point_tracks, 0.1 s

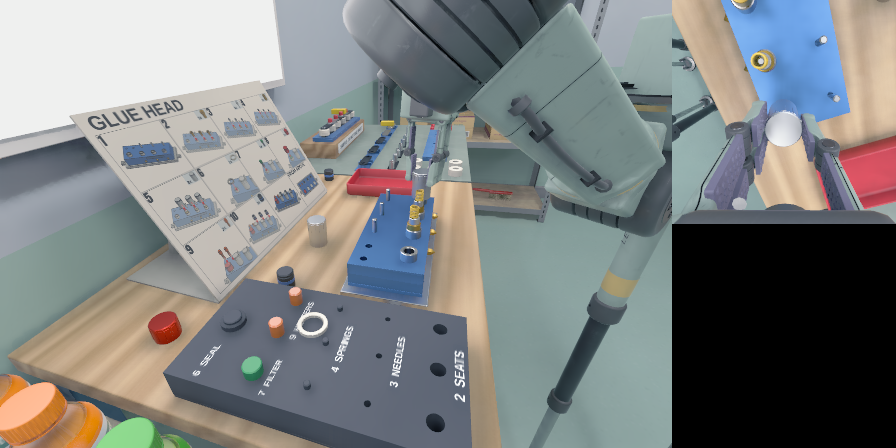R 157 -94 574, 0 91 42, -80 -25 54, 32. Base. Camera 277, -6 -87 -48
0: (429.9, 100.3, 0.524)
1: (435.5, 173.5, 0.560)
2: (408.3, 168.8, 0.589)
base: (0.000, 0.000, 0.000)

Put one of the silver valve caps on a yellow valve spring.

0: (429.7, 102.2, 0.525)
1: (433.0, 174.7, 0.564)
2: (410.4, 170.7, 0.588)
